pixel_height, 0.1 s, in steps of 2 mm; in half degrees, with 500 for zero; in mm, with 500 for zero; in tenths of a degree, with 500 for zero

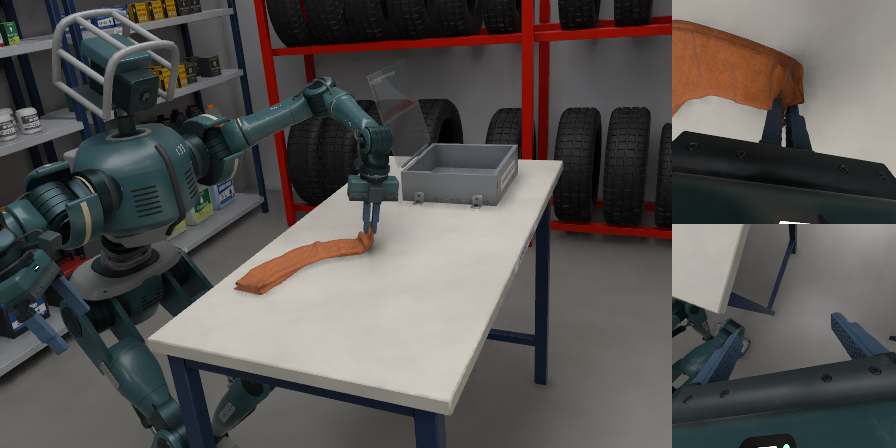R -483 478 871, 42 90 4, 10 0 -99, 110. L 18 559 1344, -16 99 -1, 98 16 10, 6. Base. Camera 1410, -4 37 93, 99 11 0

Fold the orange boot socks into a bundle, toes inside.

R069324466 L357220436502492482499 B500500500
